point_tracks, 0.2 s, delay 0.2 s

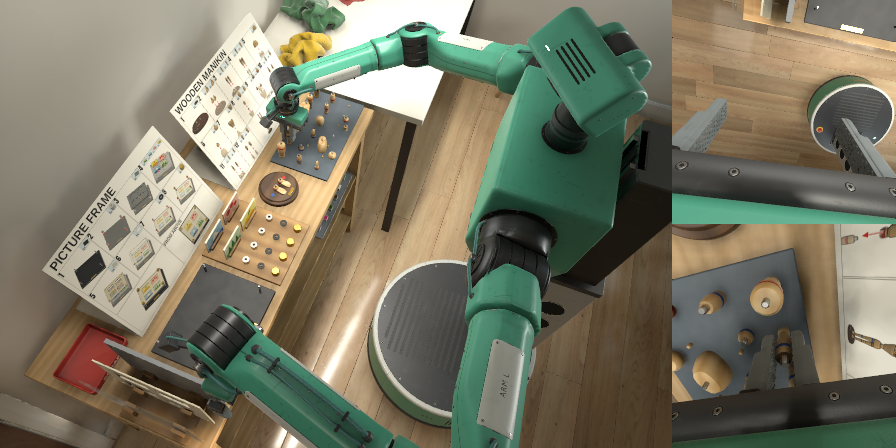R -141 -262 1538, -4 50 86, -91 -38 18, 16. L -158 258 868, -4 50 87, 36 -80 48, 110. Base. Camera 1252, 4 -50 -86
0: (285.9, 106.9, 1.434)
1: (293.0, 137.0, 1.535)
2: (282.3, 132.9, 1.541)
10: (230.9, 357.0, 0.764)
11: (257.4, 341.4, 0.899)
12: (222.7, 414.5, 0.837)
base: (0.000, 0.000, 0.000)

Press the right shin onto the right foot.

0: (283.5, 95.4, 1.374)
1: (288.7, 126.8, 1.475)
2: (282.3, 124.4, 1.479)
10: (231.0, 357.0, 0.764)
11: (257.4, 341.5, 0.899)
12: (222.6, 414.5, 0.837)
